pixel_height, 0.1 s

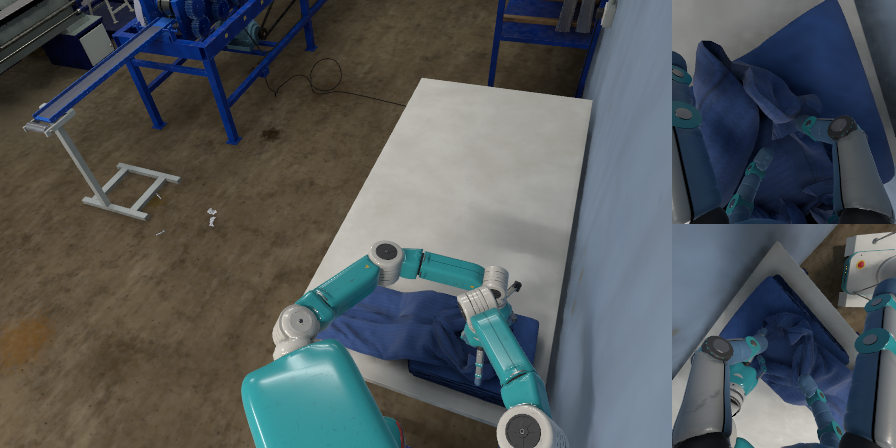R 244 1127 596, 21 98 7, -90 17 40, 45, tips 0 -29 123, 93 0 111, 0 29 123, -96 0 109. L 327 1324 767, 15 99 -1, 98 -15 -14, 34, tips 0 24 123, 96 0 109, 0 -24 123, -92 0 113. Base. Camera 1425, -8 74 67, 99 11 0

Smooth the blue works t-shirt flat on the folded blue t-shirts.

R486346298500500500501t500500500i503500497m500501499r501500500 L495326094500500500501i500500500m500500500r496500496 B500500500
